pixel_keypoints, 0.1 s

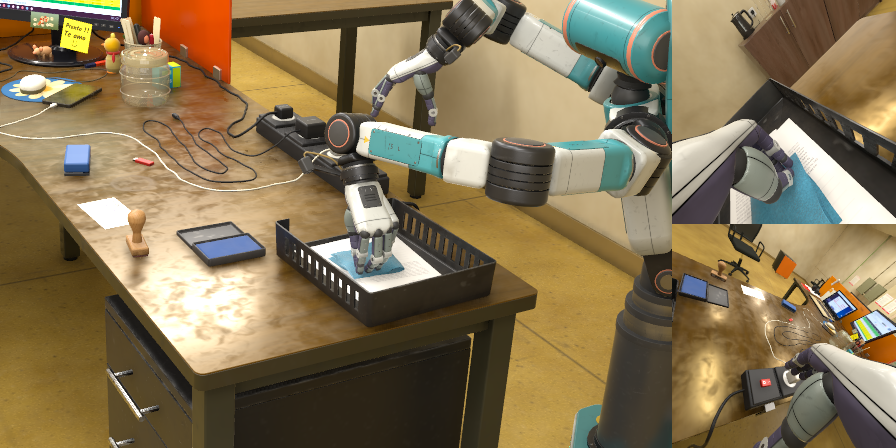R 130 -211 2172, -5 91 41, -96 -15 22, 93, tips 15 -10 122, 21 103 119, 4 105 123, -13 105 119, -28 101 98. L 41 66 1903, -8 87 48, -40 -47 79, 0, tips 16 -46 120, 21 -60 122, 4 -60 122, -13 -61 120, -28 -54 107. Camera 858, 5 -91 -41

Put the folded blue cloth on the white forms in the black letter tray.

R570247500 L529464500519551501526563499t499509501i500499500m500500500r500501500l500499500
